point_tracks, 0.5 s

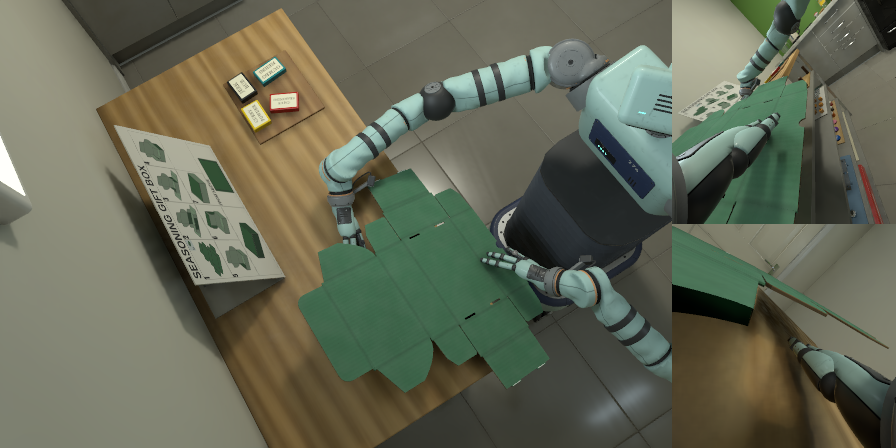R 38 50 1406, 10 60 79, 2 80 -61, 25, tips 47 87 62, 22 120 81, 4 128 86. L 431 121 1354, -11 24 96, 89 45 -1, 24, tips 47 -87 62, 22 -120 81, 4 -127 88. Base. Camera 2190, -9 -33 -94
0: (345.8, 213.6, 1.311)
1: (349.7, 235.9, 1.419)
2: (350.3, 250.5, 1.392)
3: (0.047, 0.087, 0.062)
4: (0.022, 0.120, 0.081)
5: (0.004, 0.128, 0.086)
10: (536.5, 264.8, 1.238)
11: (522.0, 277.3, 1.353)
12: (505.6, 269.1, 1.354)
13: (0.047, -0.087, 0.062)
14: (0.022, -0.120, 0.081)
15: (0.004, -0.127, 0.088)
base: (0.000, 0.000, 0.000)

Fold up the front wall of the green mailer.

0: (346.0, 214.2, 1.310)
1: (349.7, 236.6, 1.419)
2: (350.3, 251.0, 1.392)
3: (0.046, 0.087, 0.062)
4: (0.023, 0.120, 0.082)
5: (0.004, 0.127, 0.087)
10: (516.7, 252.9, 1.213)
11: (502.5, 267.1, 1.328)
12: (485.4, 263.2, 1.324)
13: (0.046, -0.087, 0.062)
15: (0.004, -0.128, 0.087)
